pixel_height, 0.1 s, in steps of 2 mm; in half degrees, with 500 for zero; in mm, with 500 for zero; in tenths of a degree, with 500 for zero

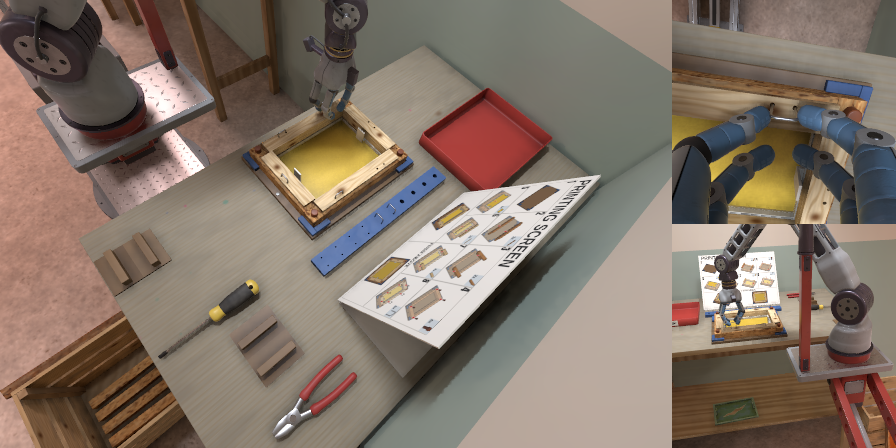R 46 603 605, -2 100 3, 63 -1 78, 21, tips 18 -18 147, 18 19 147, -18 14 146, -18 -16 146. Base. Camera 1505, 9 90 43, 100 -10 0

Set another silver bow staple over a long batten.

R329106450500500500497t500502499i500497499m500501500r500499500 B500500500
